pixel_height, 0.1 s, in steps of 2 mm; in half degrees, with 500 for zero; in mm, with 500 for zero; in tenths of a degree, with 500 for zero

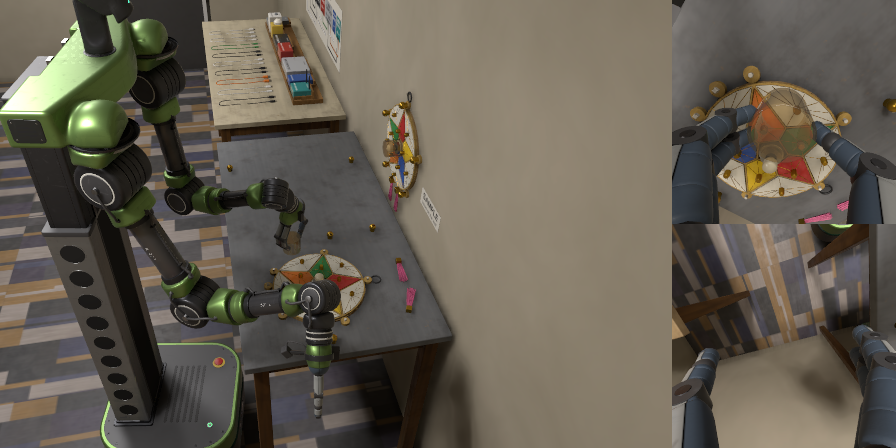R 0 1137 767, 0 100 0, -4 0 100, 126, tips 0 -75 146, 12 74 147, -12 74 147. L -94 1183 1326, 0 100 1, 62 0 78, 48, tips 0 32 145, 12 -34 146, -12 -32 146. Base. Camera 2110, 2 64 77, 100 -4 0

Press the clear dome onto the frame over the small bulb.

R317382486500500500500t500500500i500500500m500500500 L305247465499500500485t500481495i500517496m500516497 B500500500
